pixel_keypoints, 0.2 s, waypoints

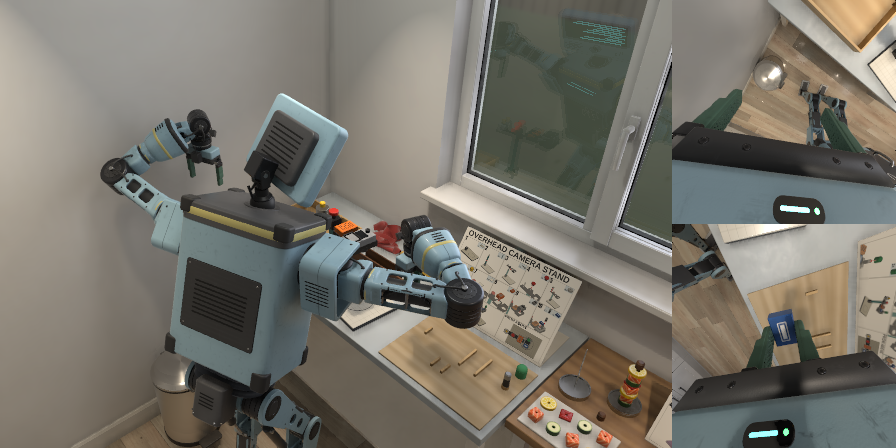R 235 187 1760, 2 84 55, 78 -35 51, 30. L -454 -163 2000, -1 83 56, 88 27 -39, 110. Base. Camera 1370, 0 -83 -55

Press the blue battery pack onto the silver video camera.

R568519503564568507568565499 L366383500
